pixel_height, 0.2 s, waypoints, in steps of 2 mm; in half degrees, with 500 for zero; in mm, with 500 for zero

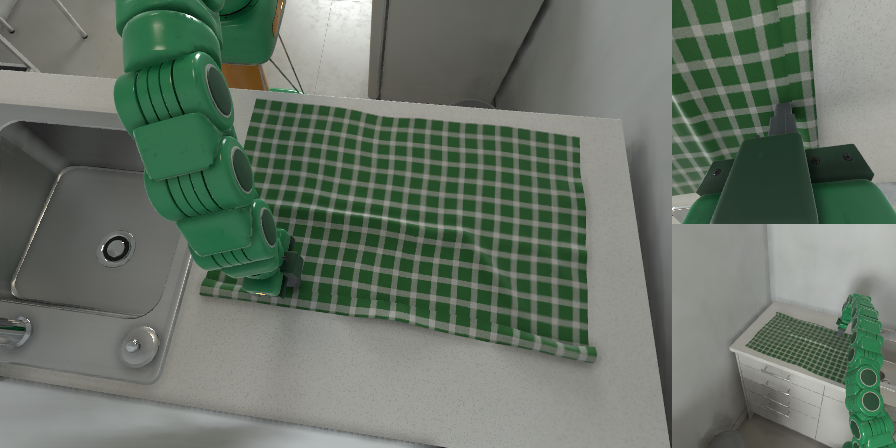R -107 638 140, 17 98 -5, -14 -2 -99, 0. Camera 1564, -4 93 35, 100 5 0

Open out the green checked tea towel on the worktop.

R290280462500500500515
